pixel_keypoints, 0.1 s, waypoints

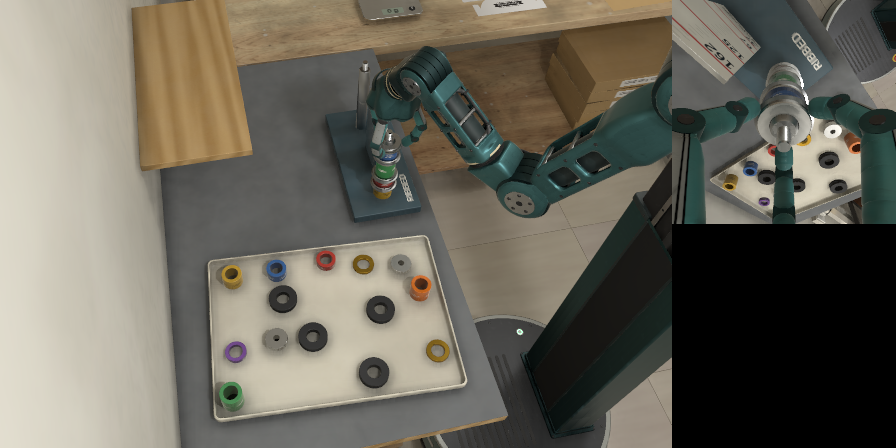R 104 -165 1238, -2 56 83, 51 72 -47, 50, tips 0 -33 152, 29 17 152, -29 17 152. Base. Camera 1124, 2 -56 -83

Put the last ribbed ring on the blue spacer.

R557307501544359498559387503t500503499i496497499m505496499 B500500500
